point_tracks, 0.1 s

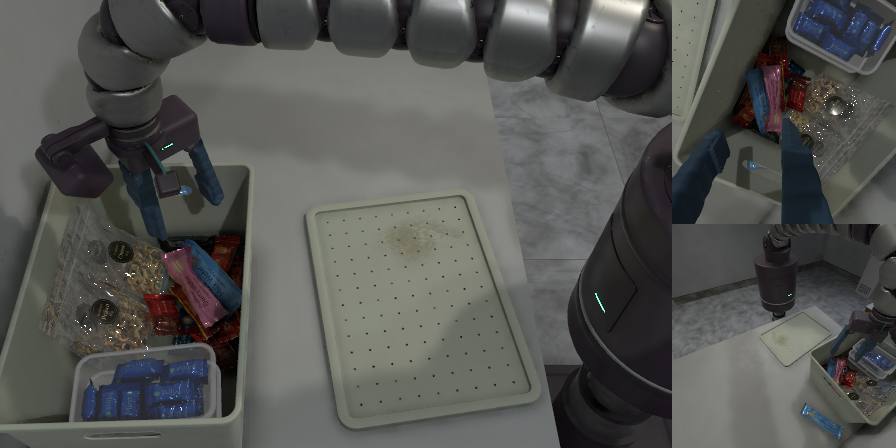R -239 1 923, -4 61 79, -75 51 -43, 74. Camera 956, 0 -61 -79
0: (143.5, 164.3, 0.828)
1: (188.6, 206.8, 0.944)
2: (129.0, 241.9, 0.903)

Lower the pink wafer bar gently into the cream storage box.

0: (143.3, 136.7, 0.791)
1: (197.8, 180.7, 0.910)
2: (123.6, 224.2, 0.862)
